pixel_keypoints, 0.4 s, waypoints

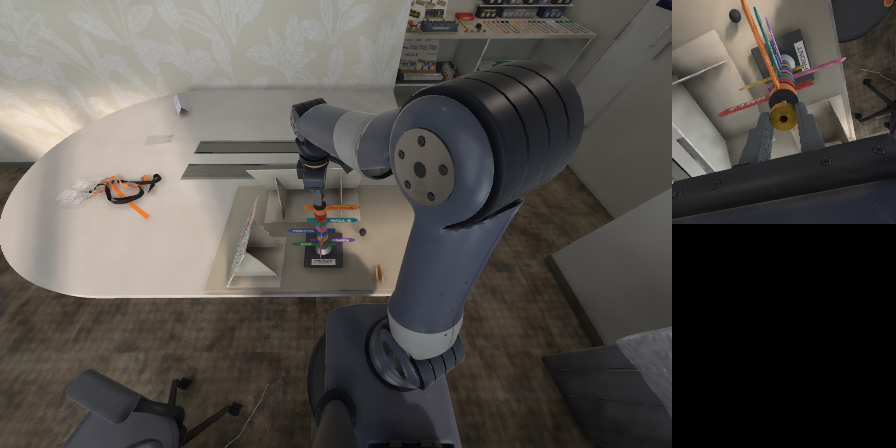R -49 -78 623, -1 55 83, -6 83 -55, 28. Base. Head 0 56. Camera 818, 0 -56 -83

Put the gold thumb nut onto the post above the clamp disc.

R479408504483453491482462516 B500500500
